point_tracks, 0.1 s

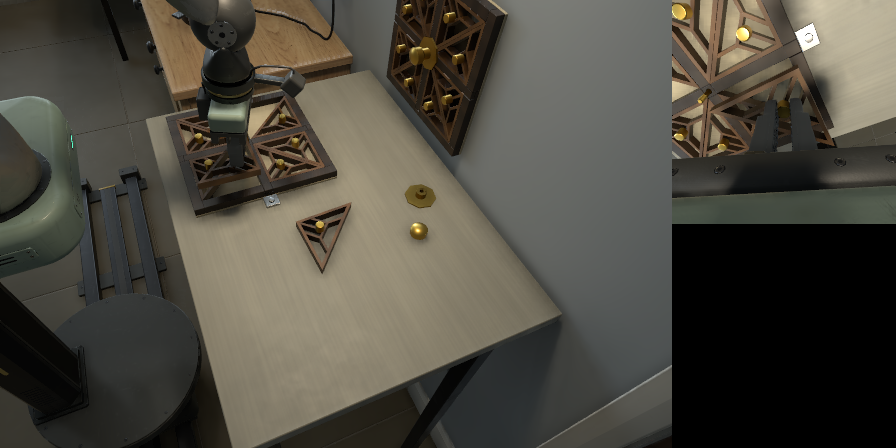R -155 -109 718, -9 60 80, 3 80 -60, 11. Camera 1403, 4 -62 -79
0: (229.4, 89.6, 0.622)
1: (237.2, 146.3, 0.727)
2: (235.2, 160.4, 0.708)

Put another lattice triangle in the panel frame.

0: (228.3, 88.2, 0.629)
1: (235.5, 146.4, 0.731)
2: (234.2, 155.5, 0.719)
